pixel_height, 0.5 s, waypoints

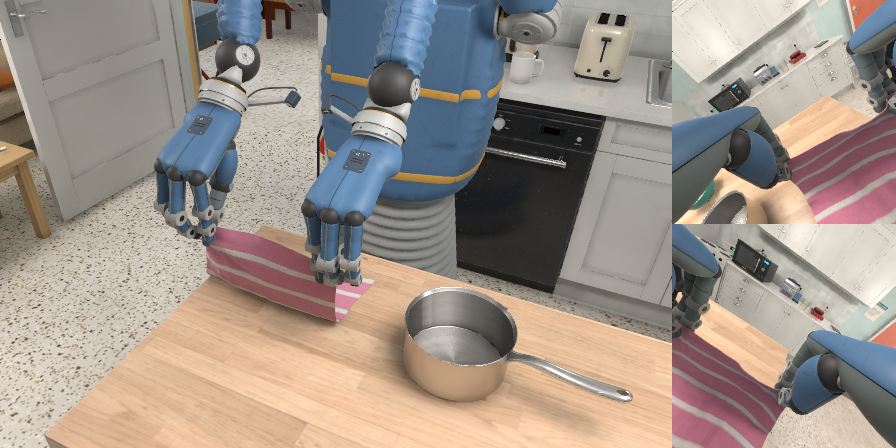R -232 593 847, -6 99 -13, -43 -14 -89, 0, tips 25 67 198, 37 86 201, 6 82 199, -22 81 194. L -6 592 738, -6 99 -13, 43 14 89, 0, tips 26 -67 198, 36 -87 202, 8 -81 199, -22 -81 194. Camera 737, 0 57 82, 100 -1 0

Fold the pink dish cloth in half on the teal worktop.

R215224135489501505500t505531487i499476490m501492496r500501500 L337261137489501506500t504468487i500525490m501507496r500500500
